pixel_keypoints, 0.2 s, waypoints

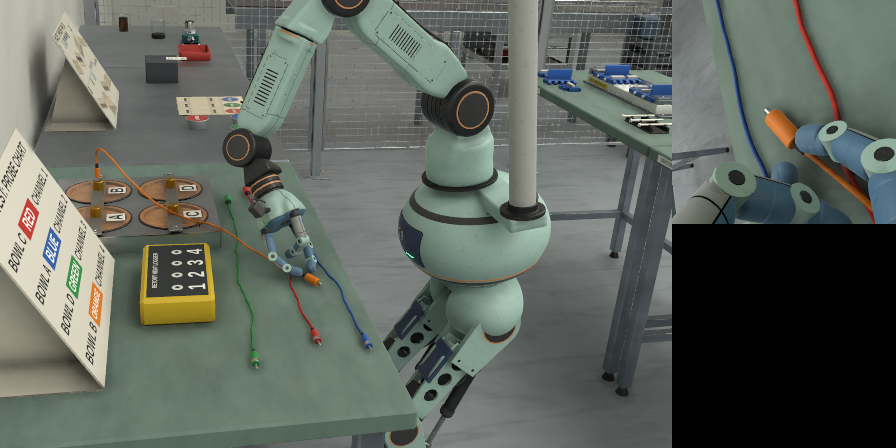R -56 76 1505, 45 87 -20, -51 43 74, 26, tips 0 28 102, 15 8 146, -15 9 146. Base. Camera 689, 5 -92 -39

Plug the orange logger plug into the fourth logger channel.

R444478504478554502465570505t500500499i500500500m499500500 B500500500
